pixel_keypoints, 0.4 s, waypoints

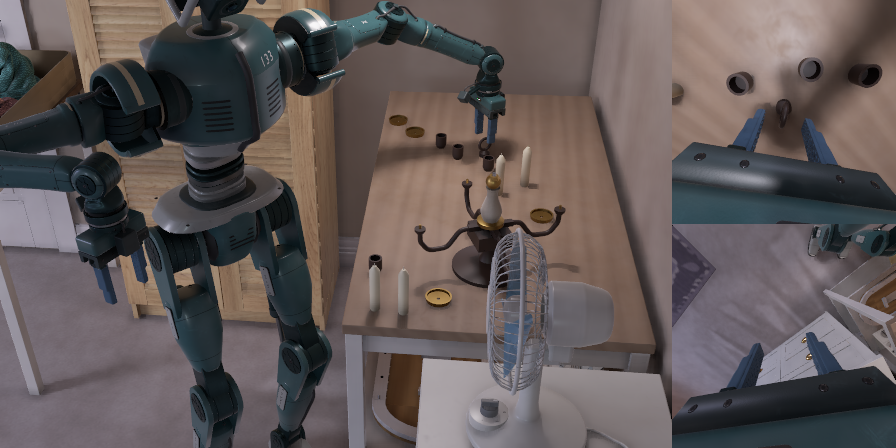R -355 104 1442, 10 86 49, 58 -45 68, 60. L 400 -242 2288, 4 84 54, -38 -49 78, 52. Base. Camera 1940, -3 -84 -54

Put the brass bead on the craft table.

L652258476642314477657330476 B500500500
